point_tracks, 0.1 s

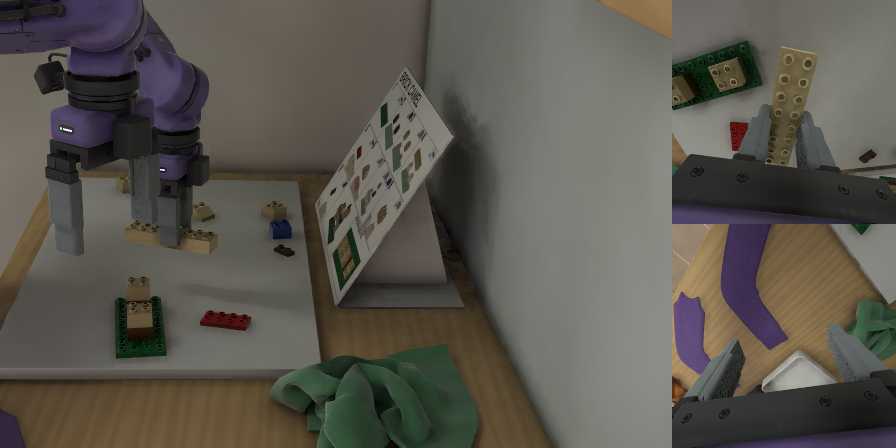R -224 0 1012, -4 93 36, 53 -29 80, 94. L -227 11 1451, -5 93 37, 26 -34 90, 30. Base. Camera 662, 5 -93 -37
0: (102.4, 104.8, 0.968)
1: (64.8, 241.0, 0.967)
2: (146.4, 207.3, 1.058)
10: (173.4, 149.3, 1.407)
11: (181.4, 224.5, 1.474)
12: (167.1, 237.0, 1.428)
base: (0.000, 0.000, 0.000)

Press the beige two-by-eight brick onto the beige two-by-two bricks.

0: (102.2, 104.7, 0.968)
1: (64.6, 241.0, 0.967)
2: (146.2, 207.2, 1.058)
10: (168.7, 139.3, 1.387)
11: (173.9, 219.8, 1.440)
12: (165.5, 224.2, 1.423)
